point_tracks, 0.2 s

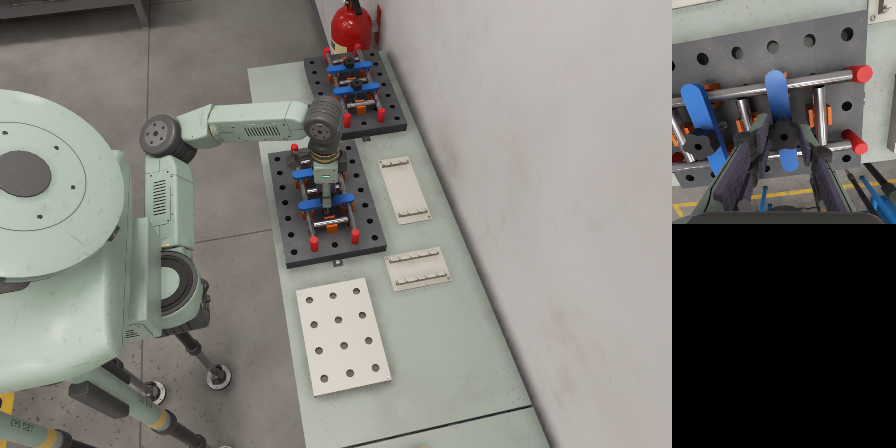R -23 -72 1125, 0 55 84, 5 84 -55, 32. Base. Camera 1006, 0 -55 -84
0: (324.4, 160.3, 1.024)
1: (325.2, 184.6, 1.139)
2: (325.9, 202.0, 1.111)
base: (0.000, 0.000, 0.000)

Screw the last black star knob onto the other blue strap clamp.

0: (324.4, 160.3, 1.024)
1: (325.1, 182.7, 1.142)
2: (326.0, 204.0, 1.107)
